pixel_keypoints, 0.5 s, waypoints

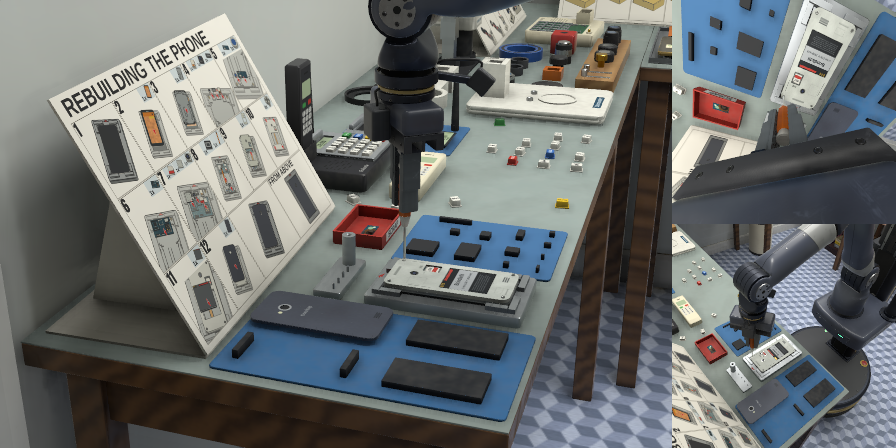R 79 -30 1178, 2 92 39, 30 37 -88, 14. Base. Camera 537, -2 -92 -39

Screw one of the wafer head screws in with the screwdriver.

R567309499558458488576459511 B500500500
